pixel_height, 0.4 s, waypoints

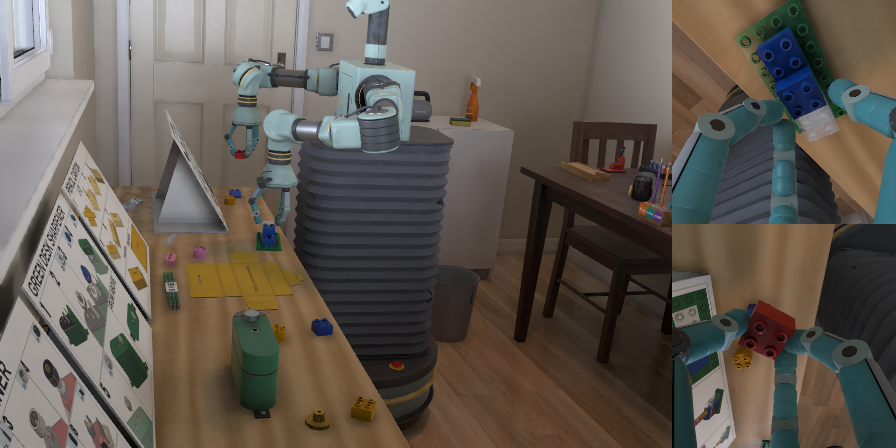R -254 463 2252, 0 100 0, 98 0 -19, 19, tips 0 -36 147, 4 5 145, -7 6 147. L -115 534 1776, 0 100 0, -99 0 -11, 27, tips 0 46 147, 9 -4 147, -9 -5 147. Base. Camera 598, 2 29 96, 100 -7 0

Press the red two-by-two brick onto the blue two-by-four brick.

R245152135500500500486t501518494i487490490m512486490 L275226045499499500499t500500499i500500500m500500500 B500500500
